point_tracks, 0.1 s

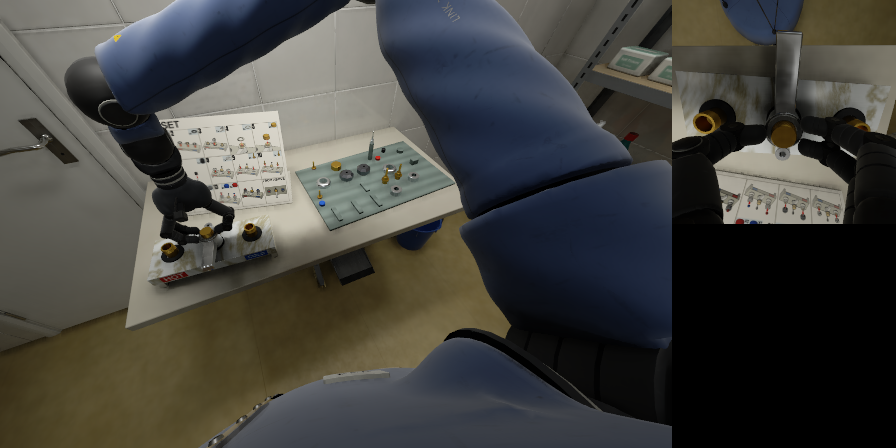R -342 27 615, 0 66 75, -95 24 -22, 38, tips 0 -32 159, 15 28 160, -15 28 160. Base. Camera 593, 0 -64 -77
0: (185.0, 200.1, 0.525)
1: (218.2, 230.5, 0.621)
2: (195.1, 236.0, 0.609)
3: (0.000, -0.032, 0.159)
4: (0.015, 0.028, 0.160)
5: (-0.015, 0.028, 0.160)
base: (0.000, 0.000, 0.000)

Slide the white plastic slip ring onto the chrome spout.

0: (185.0, 200.1, 0.525)
1: (219.6, 230.2, 0.622)
2: (193.6, 236.4, 0.608)
3: (0.000, -0.036, 0.159)
4: (0.015, 0.032, 0.160)
5: (-0.015, 0.033, 0.160)
